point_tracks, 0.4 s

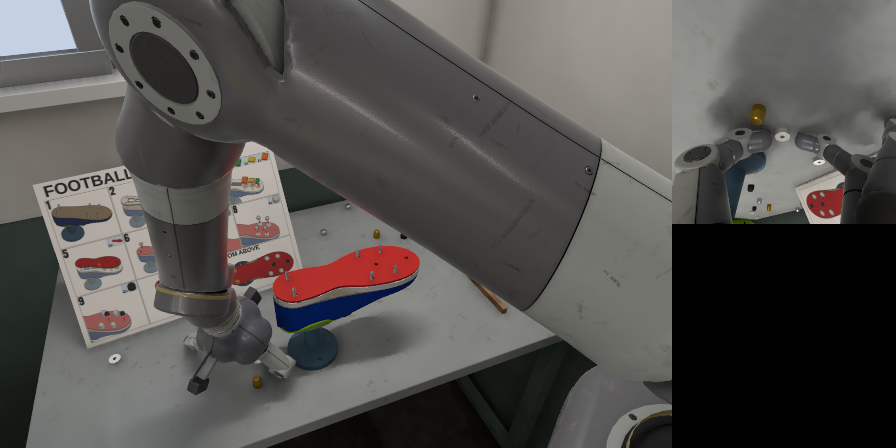R -136 232 787, 14 56 81, -87 -32 37, 27, tips 0 -26 158, 30 125 157, 0 24 160, -30 125 157. Base. Camera 656, -2 -81 -59
0: (234.7, 331.1, 0.689)
1: (267.8, 362.6, 0.778)
2: (246.0, 351.1, 0.796)
3: (0.000, -0.026, 0.158)
4: (0.030, 0.125, 0.157)
5: (0.000, 0.024, 0.160)
6: (-0.030, 0.125, 0.157)
base: (0.000, 0.000, 0.000)

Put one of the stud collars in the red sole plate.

0: (234.9, 331.7, 0.689)
1: (265.7, 362.0, 0.780)
2: (248.2, 352.8, 0.793)
3: (0.000, -0.021, 0.158)
5: (0.000, 0.019, 0.160)
